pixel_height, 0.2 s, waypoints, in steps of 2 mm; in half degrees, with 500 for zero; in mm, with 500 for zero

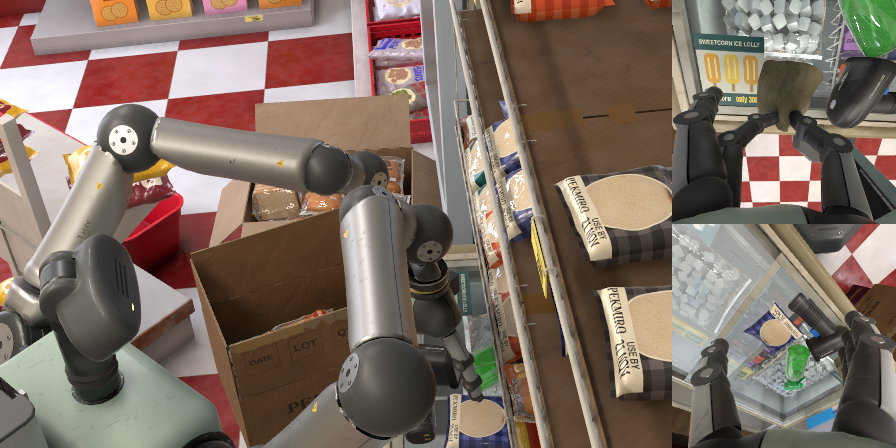R 11 1114 1094, 0 100 0, -72 0 70, 126, tips 0 -75 145, 23 74 147, 0 74 147, -23 74 147. L -18 1191 1342, 21 98 -1, -7 1 -100, 7, tips 0 13 146, 23 -74 147, 0 -11 145, -23 -104 128. Camera 2109, -7 61 79, 99 11 0

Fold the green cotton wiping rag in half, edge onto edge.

R431365497500500500500 L409296452500500500493t500497499i500500500m500506498r500500500
